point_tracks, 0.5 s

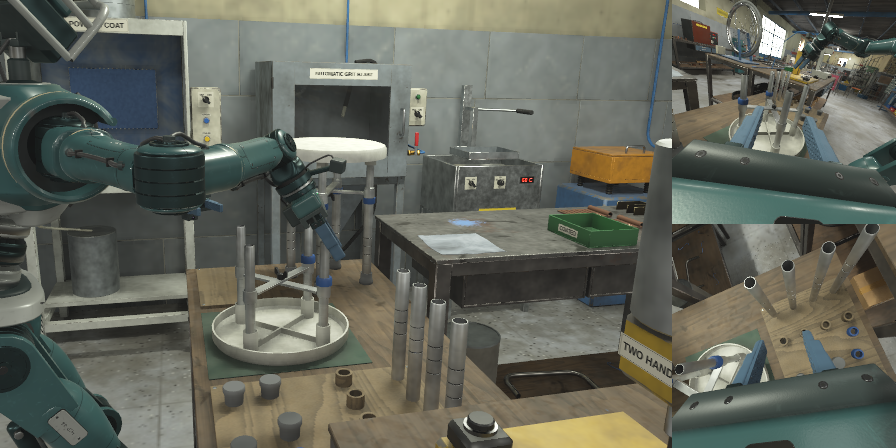R -1 44 1095, 51 82 27, 9 25 -96, 51. L -331 -38 1553, 68 20 -70, -73 16 -67, 56. Base. Camera 607, 2 -97 -25
0: (300.2, 192.4, 1.063)
1: (332.9, 241.6, 1.129)
2: (336.6, 253.0, 1.061)
10: (183.5, 200.6, 1.637)
11: (194.0, 210.6, 1.528)
12: (219.5, 206.5, 1.578)
base: (0.000, 0.000, 0.000)

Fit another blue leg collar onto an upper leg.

0: (305.6, 207.5, 0.963)
1: (344.0, 262.4, 1.021)
2: (342.7, 276.4, 0.952)
10: (183.6, 200.6, 1.637)
11: (194.1, 210.6, 1.527)
12: (219.6, 206.5, 1.578)
